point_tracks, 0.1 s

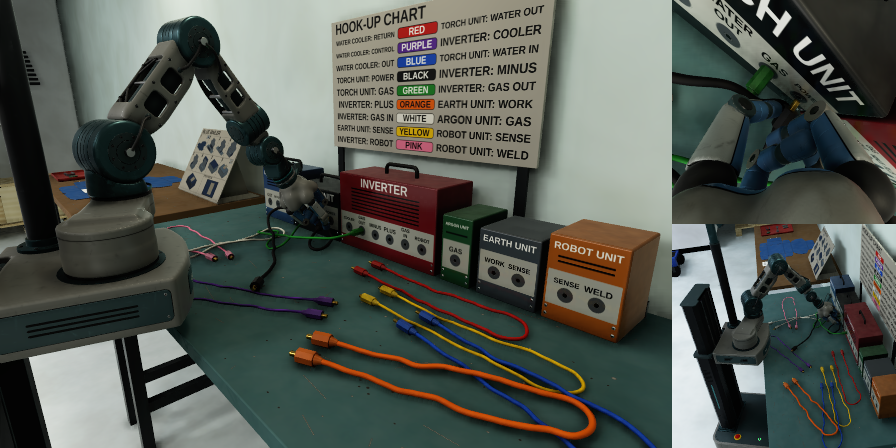R -44 -4 1204, 50 67 55, 58 21 -78, 18, tips 0 -16 158, -14 0 124, 0 21 160, 24 0 96. Base. Camera 391, -2 -96 -28
0: (295.5, 191.0, 1.137)
1: (315.6, 220.2, 1.218)
2: (323.2, 223.1, 1.189)
3: (0.000, -0.016, 0.158)
4: (-0.014, 0.000, 0.124)
5: (0.000, 0.021, 0.160)
6: (0.024, 0.000, 0.096)
base: (0.000, 0.000, 0.000)

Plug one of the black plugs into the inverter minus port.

0: (295.0, 190.3, 1.140)
1: (316.6, 219.7, 1.216)
2: (321.3, 221.4, 1.198)
3: (0.000, -0.014, 0.157)
4: (-0.015, 0.000, 0.122)
5: (0.000, 0.010, 0.154)
6: (0.023, 0.000, 0.098)
